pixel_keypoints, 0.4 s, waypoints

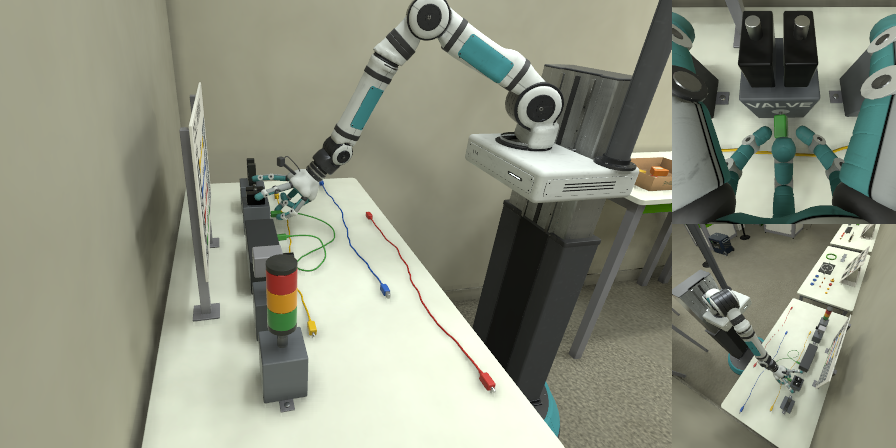R -173 -40 1247, -71 68 18, 41 19 89, 93, tips 0 -119 127, 112 -36 129, 14 19 146, 12 -17 93, -23 -7 146. Base. Camera 597, 5 -89 -46

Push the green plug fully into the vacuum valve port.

R476438506437472500457486507t500501500i500500501m500500499r500500500l500500500 B500500500
